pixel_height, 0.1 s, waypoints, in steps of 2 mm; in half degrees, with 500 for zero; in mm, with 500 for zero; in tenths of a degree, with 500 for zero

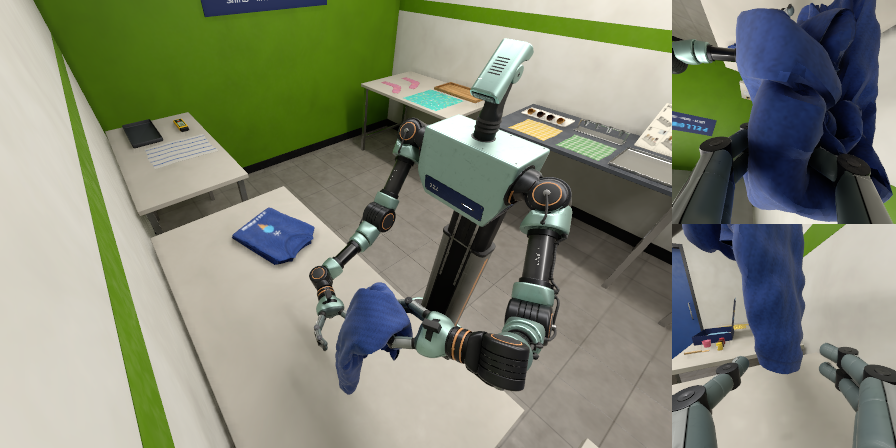R 8 857 449, 27 -1 -96, -96 0 -27, 77, tips 0 -48 146, 12 47 147, -12 47 147. L 107 598 365, -71 39 58, -56 18 -81, 11, tips 0 11 142, 12 -17 147, -12 -17 147. Base. Camera 1895, 0 67 75, 100 0 0

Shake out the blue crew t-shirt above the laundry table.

R342350519501500500501t500500500i500501500m500501500 L385315649499499500489t500479489i500524490m500523490 B500500500
